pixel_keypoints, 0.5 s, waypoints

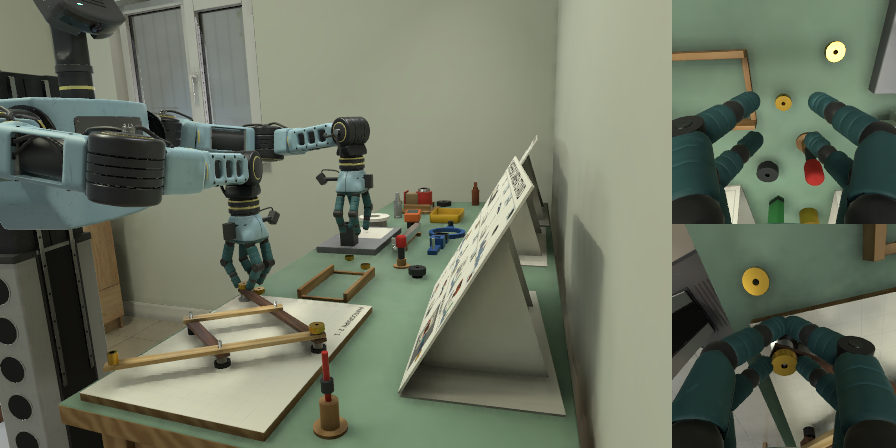R -170 111 958, 5 98 19, 82 7 -57, 0, tips 19 -4 131, 19 7 131, -19 17 131, -19 -16 130. L 43 6 1142, 5 98 20, 42 -20 89, 36, tips 19 26 131, 19 -26 131, -19 -26 131, -19 26 131. Base. Camera 326, -5 -98 -20

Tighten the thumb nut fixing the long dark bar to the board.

R411493494414580497418584491t500510495i500484492m500485494r500514494 L515427500t500500500i500501500m500500500r500501501 B500500500
